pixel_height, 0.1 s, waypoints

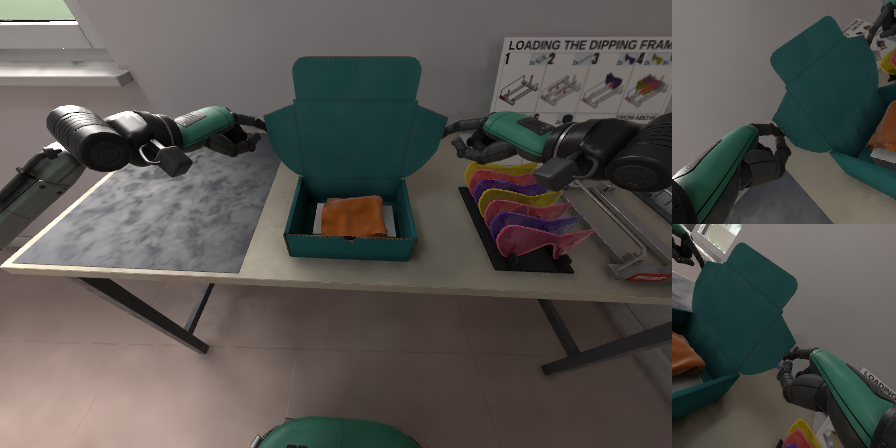R 232 250 376, -21 87 45, -36 -50 79, 0, tips 33 78 95, 28 110 121, 5 40 64, -10 38 58, -22 37 54. L -174 249 406, 25 87 43, -45 50 -74, 0, tips 33 -78 95, 29 -110 122, 5 -40 64, -10 -38 58, -22 -38 55. Base. Head 3 34. Camera 389, -1 74 67, 100 1 0

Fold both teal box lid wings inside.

R463162139500501501500t500500500i500501500m500500500r500500500l500500501 L247156139500501499500t500500500i500500500m500500500r500500500l500500500 B500500500 E505499
